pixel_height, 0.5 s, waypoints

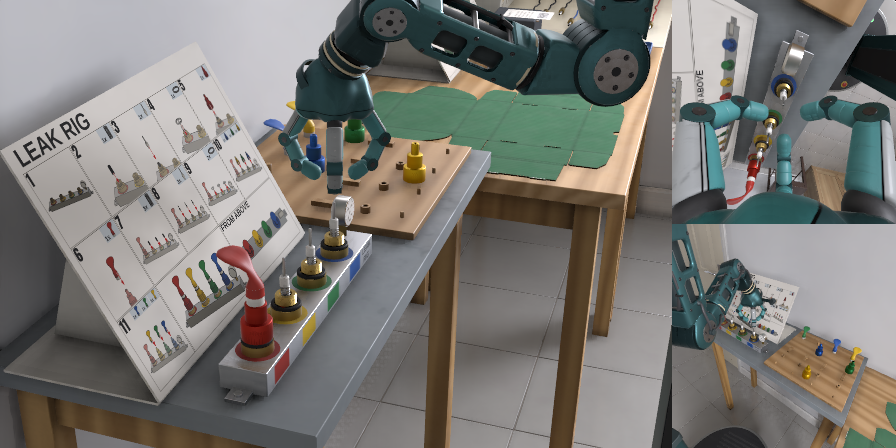R -4 488 1137, 0 100 0, 87 0 -50, 41, tips 0 -28 137, 25 14 137, -25 14 137. Base. Camera 605, 0 43 90, 100 0 0

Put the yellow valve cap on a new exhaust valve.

R333183116500501499564t500457517i534519517m466520517 B501500500
